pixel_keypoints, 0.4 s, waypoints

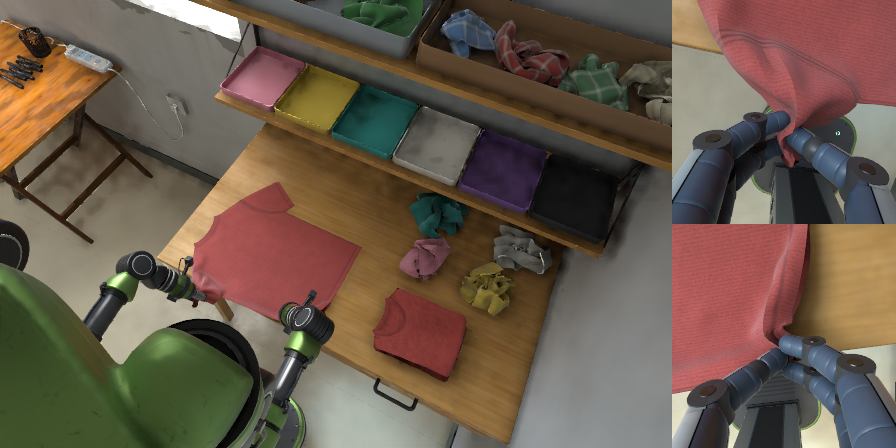R -98 286 1231, 7 36 93, 86 45 -24, 0, tips 0 -6 145, 12 5 146, -12 5 146. L -413 208 1261, 7 36 93, 93 30 -19, 0, tips 0 10 144, 12 -4 146, -12 -3 146. Base. Camera 2017, 1 -50 -86

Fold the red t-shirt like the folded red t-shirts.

R463626501463641496469646496t500531479i500477486m500477486 L346570489363592487357589487t500471482i500522487m500524486
